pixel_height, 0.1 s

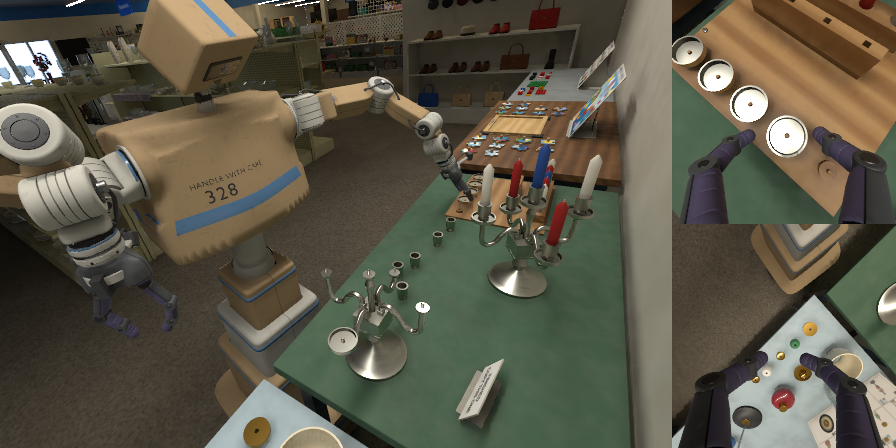R -347 375 352, 0 100 0, 99 0 13, 36, tips 0 -27 146, 0 26 146. L 410 597 1085, 50 86 7, 14 0 -99, 66, tips 0 41 146, 0 -41 147. Base. Camera 637, -6 53 85, 99 12 0

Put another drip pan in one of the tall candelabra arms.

R148326262i500501500 L464196025499500500498t500500500i500501500 B500500500
